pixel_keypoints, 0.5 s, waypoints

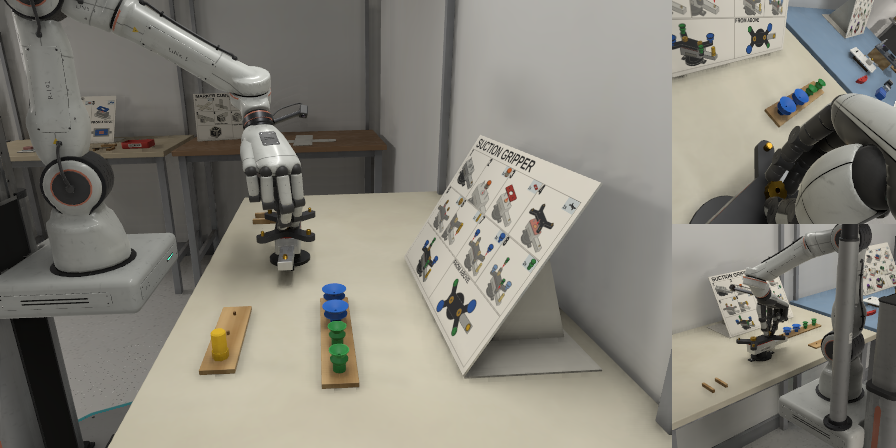R -104 -11 982, 3 95 32, 38 28 -88, 13, tips 21 49 177, 34 84 178, 9 82 177, -14 57 93, -30 56 84. Base. Camera 1253, -2 -95 -31

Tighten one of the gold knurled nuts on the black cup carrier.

R446405502454489494446492510t502518494i498493497m500493497r500501492l501501494 B500500500
